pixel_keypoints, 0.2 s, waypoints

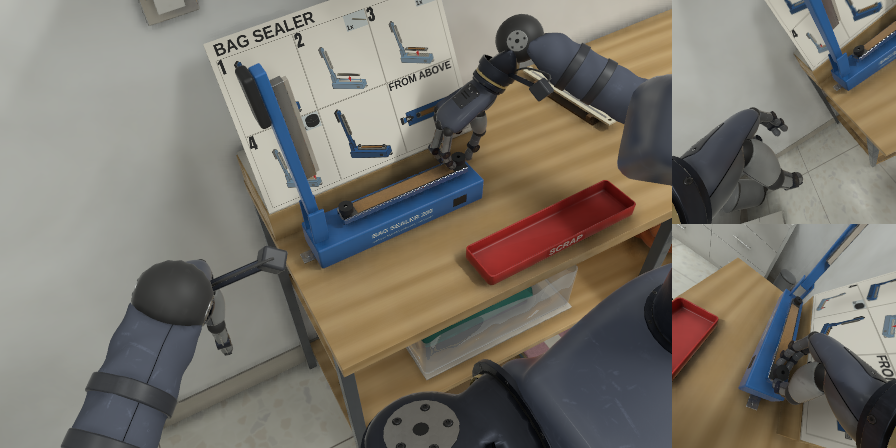R 220 -120 1039, 13 66 74, -94 32 -12, 19, tips 15 31 124, 23 66 125, 6 65 125, -10 40 59, -21 40 53. L -156 125 758, 12 66 74, 41 65 -64, 70, tips 15 -4 125, 24 -89 126, 6 -89 125, -10 -40 66, -22 -39 60. Base. Camera 810, -12 -66 -74

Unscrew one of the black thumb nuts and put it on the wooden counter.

R624318499635395498609403501t500496500i500503500m500503500r500500502l500500501 L351558500391684498371602501t500500500i500500500m500500500r500500501l501500500 B500500500
